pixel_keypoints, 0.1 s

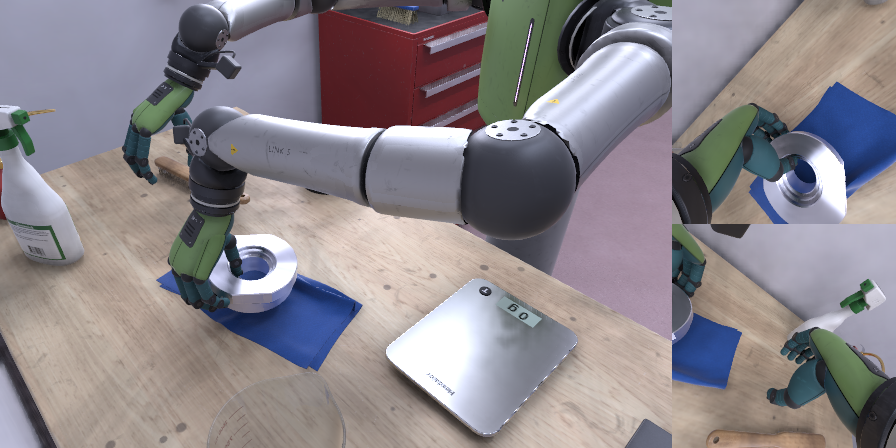R -269 -92 829, 2 80 60, -77 39 -50, 57, tips 15 11 125, 21 83 125, 4 82 125, -13 83 122, -27 85 109. L -160 80 715, 29 61 74, 73 -64 24, 28, tips 16 -24 124, 22 -67 126, 4 -68 126, -13 -68 122, -28 -63 109. Camera 555, -1 -80 -60

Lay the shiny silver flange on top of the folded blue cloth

R319311500359402502312427499t500500500i500500500r500500500l500500500 L342512506397574503378598508t501465486i498524492m501511496r501505499l500500500
